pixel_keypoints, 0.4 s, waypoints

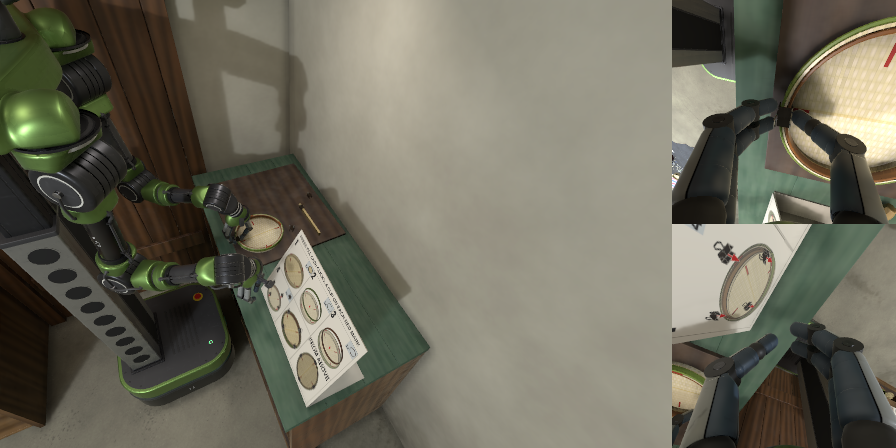R -267 222 1035, -10 67 73, -41 64 -65, 13, tips 0 -15 145, 12 15 147, -12 15 147. L -383 54 1245, -22 71 67, 81 -26 53, 16, tips 0 17 145, 12 -16 146, -12 -16 146. Base. Camera 1035, 10 -67 -74

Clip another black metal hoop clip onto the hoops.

R413569500421593503413608497t500499501i500500499m500500500 L411468494416500497404505493t500505501i500495500m500495500 B500500500
